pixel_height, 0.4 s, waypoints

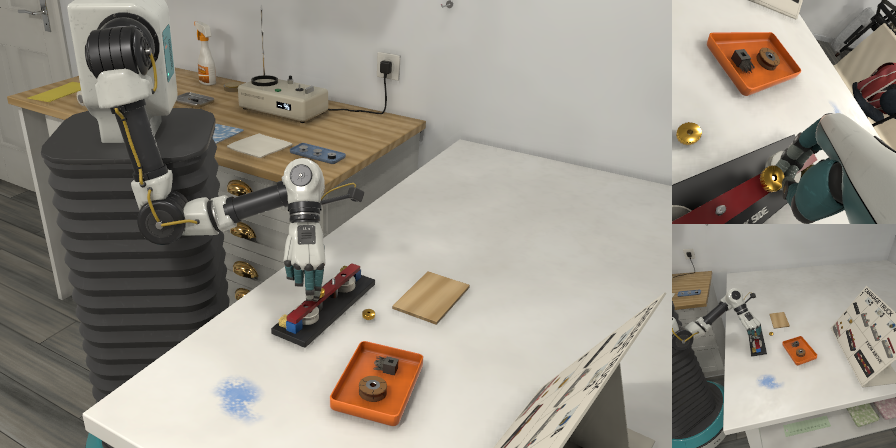R -38 766 1152, 0 100 -1, 6 -1 -100, 0, tips 5 44 118, 17 59 124, 5 54 122, -10 43 56, -22 42 50. Base. Camera 825, 0 47 88, 100 -1 0

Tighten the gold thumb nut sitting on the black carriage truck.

R316290060501507500501t514525488i502478492m500486493r500500500l501499501 B500500500
